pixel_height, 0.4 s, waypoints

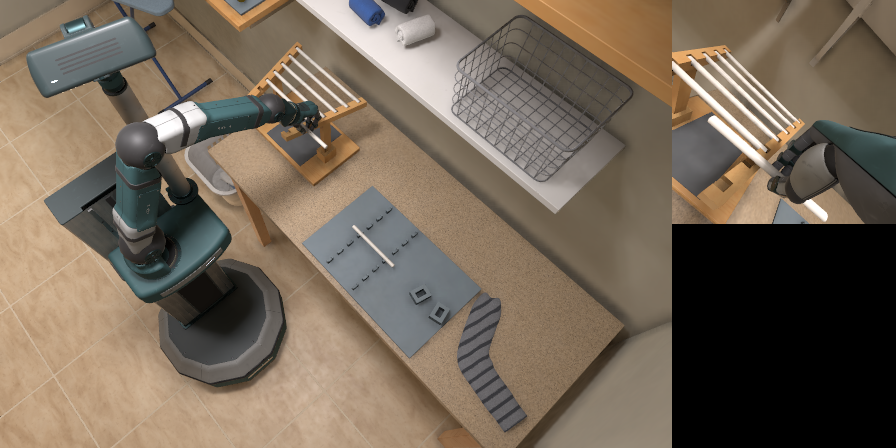R -120 1247 881, 0 100 0, 74 0 67, 8, tips 15 33 124, 21 55 126, 4 56 126. Base. Camera 1531, -2 91 41, 100 3 0

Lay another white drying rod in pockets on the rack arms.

R306127284500500500492t502508498i499493498m500498499 B434500499
